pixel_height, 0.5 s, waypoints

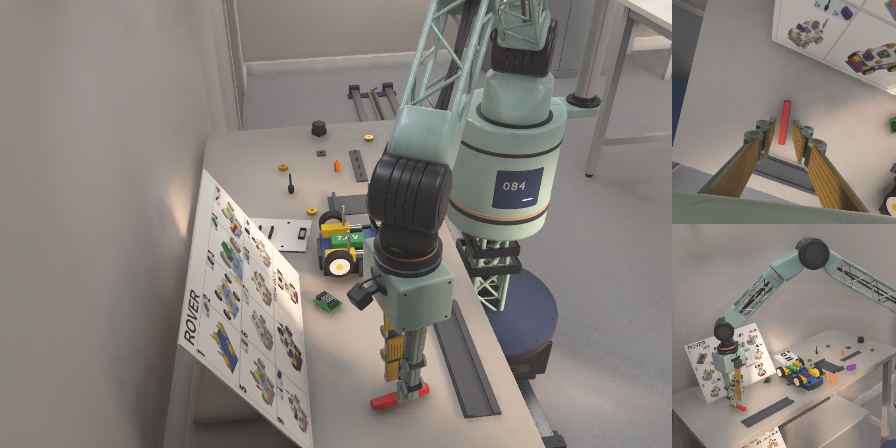R 82 738 624, 0 100 0, -35 0 94, 33. Base. Camera 798, -2 58 81, 100 3 0

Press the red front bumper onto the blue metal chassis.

R400387032 B500500500
